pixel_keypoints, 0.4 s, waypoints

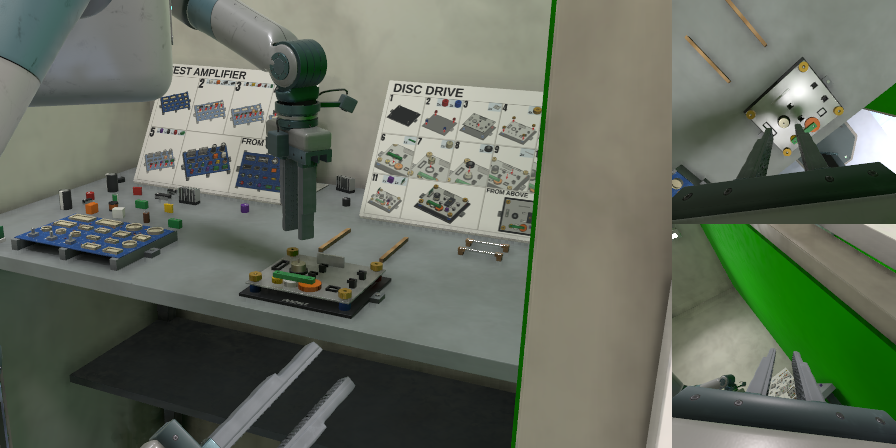R -12 130 696, 65 -62 44, 69 73 2, 30. L -61 5 1290, -1 95 31, 53 27 -80, 41. Base. Camera 512, 1 -95 -31

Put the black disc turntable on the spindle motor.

R387873495465695495505757495 L461393497471511497452495497 B506513507
